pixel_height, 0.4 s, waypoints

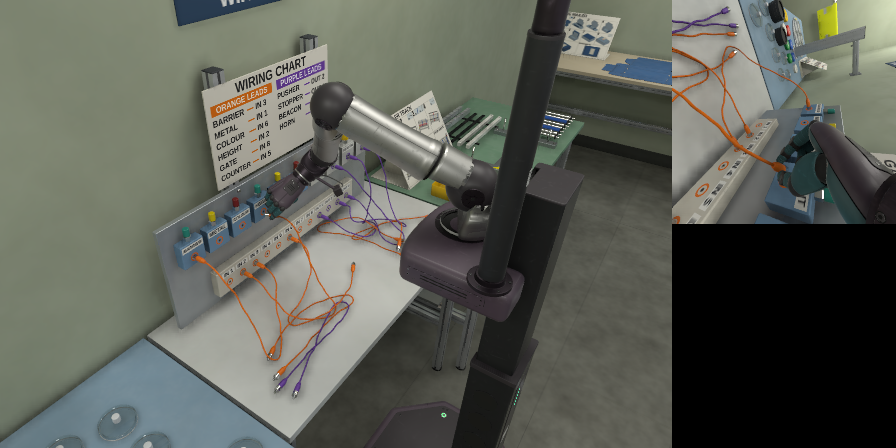R -187 815 1202, -53 80 28, -47 0 -88, 1, tips 7 35 124, 18 55 125, 7 45 63, -10 43 56, -22 42 51. Base. Camera 1055, 0 58 82, 100 0 0

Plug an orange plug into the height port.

R275212240500500500499t506515496i501486494m500500500r499500501l500500500 B500500500
